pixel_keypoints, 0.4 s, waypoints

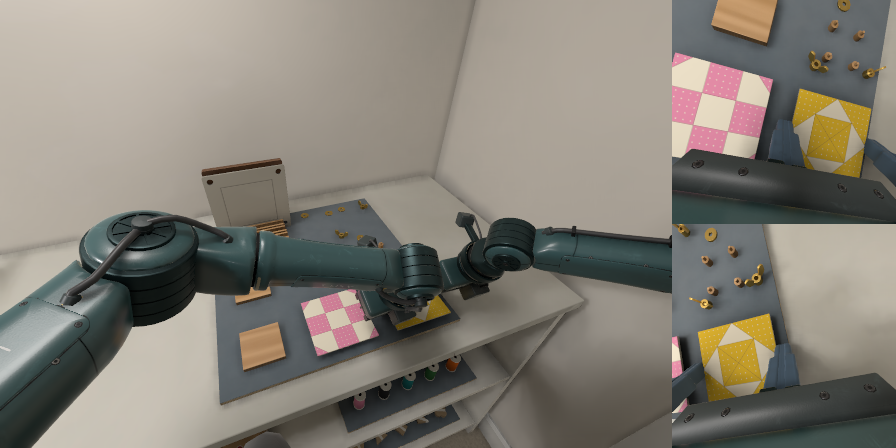R 209 129 603, -19 48 86, 94 -15 30, 0. L 85 158 568, -9 46 89, 93 -27 23, 0. Base. Head -12 38. Camera 497, 0 -79 -61

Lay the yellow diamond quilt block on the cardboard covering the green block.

R634557485595592485603588486 L563590486551612489541618490 E500500
